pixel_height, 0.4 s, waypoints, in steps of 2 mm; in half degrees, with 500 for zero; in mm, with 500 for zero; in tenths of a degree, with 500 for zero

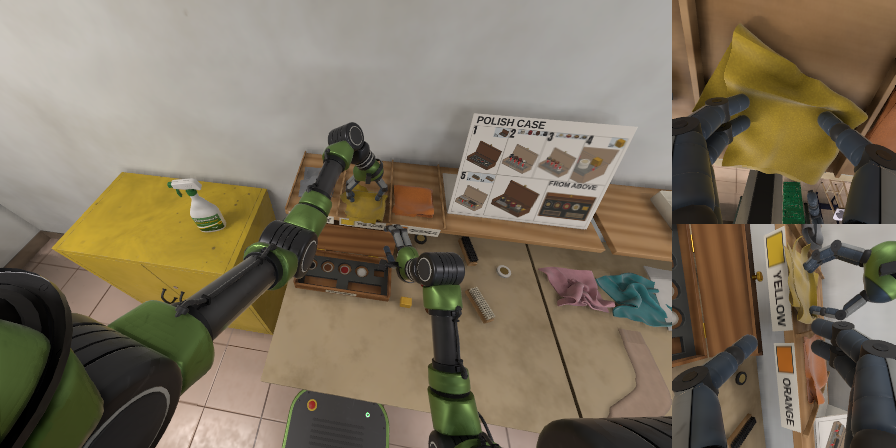R 156 661 429, -26 38 89, 6 -91 40, 53, tips 0 -35 145, 12 34 147, -12 34 147. L 96 663 604, 0 100 1, 100 0 -7, 67, tips 0 43 145, 12 -41 146, -12 -41 147. Base. Camera 1811, 0 80 59, 100 0 0

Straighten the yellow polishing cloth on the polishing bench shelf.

R388239574500500500501t500500500i500500500m500500500 L364198572499500500501t500500501i500500500m500500500 B500500500
